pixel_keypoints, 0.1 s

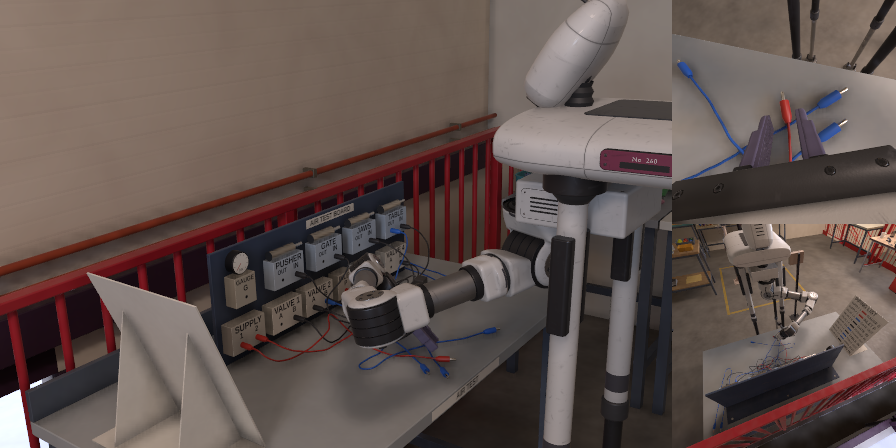R 219 270 1765, 67 74 12, -16 29 -94, 28. Base. Camera 824, -4 -96 -29

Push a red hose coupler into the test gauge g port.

R567633502602683500601694504 B500500500
